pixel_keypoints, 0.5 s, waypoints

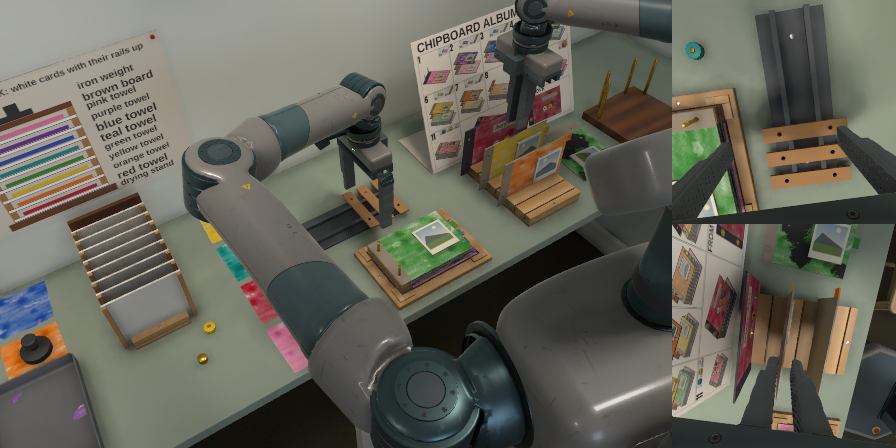R 366 -214 1249, 7 68 73, 51 60 -62, 16. L 64 -47 1270, 8 68 73, -51 -60 62, 128. Camera 966, -7 -68 -73

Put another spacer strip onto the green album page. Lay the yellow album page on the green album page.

R687265500 L520400527504434524542495527
